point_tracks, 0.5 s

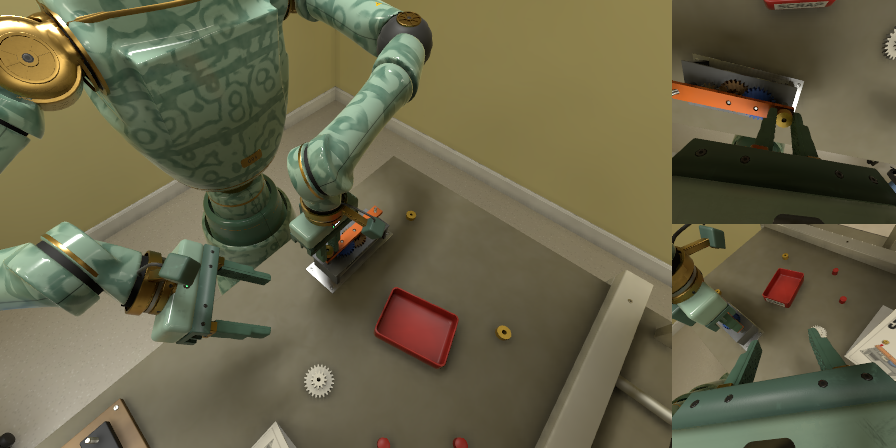R -105 110 423, 74 32 60, 12 81 -58, 66. L -16 48 571, 1 57 82, -69 60 -41, 21. Base. Camera 588, 0 -58 -82
0: (166.3, 285.6, 0.352)
1: (259.5, 274.6, 0.448)
2: (258.1, 334.3, 0.398)
10: (323.6, 209.4, 0.472)
11: (318.6, 255.6, 0.563)
12: (333.9, 241.8, 0.579)
base: (0.000, 0.000, 0.000)

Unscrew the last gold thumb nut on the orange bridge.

0: (166.3, 285.9, 0.352)
1: (259.5, 274.8, 0.448)
2: (258.1, 334.6, 0.398)
10: (323.8, 209.0, 0.471)
11: (329.9, 256.8, 0.559)
12: (323.1, 241.4, 0.578)
